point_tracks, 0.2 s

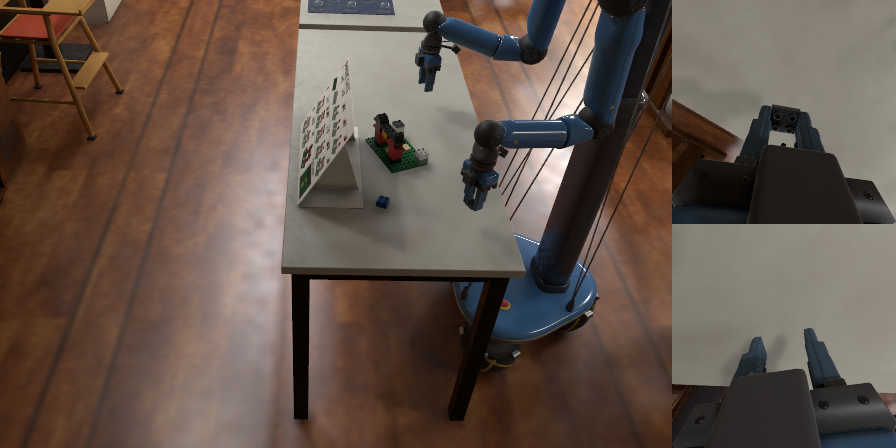R 311 -486 2186, -3 74 67, -26 -66 71, 46. L 382 -62 1754, -3 74 67, -50 -59 63, 31. Base. Camera 1203, 4 -74 -67
0: (429.3, 51.1, 2.105)
1: (428.2, 87.9, 2.163)
2: (421.2, 78.3, 2.210)
10: (480.4, 166.2, 1.674)
11: (466.5, 195.7, 1.770)
12: (478.3, 206.1, 1.738)
base: (0.000, 0.000, 0.000)

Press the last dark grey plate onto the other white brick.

10: (473.0, 154.0, 1.701)
11: (463.2, 186.3, 1.788)
12: (467.5, 190.4, 1.775)
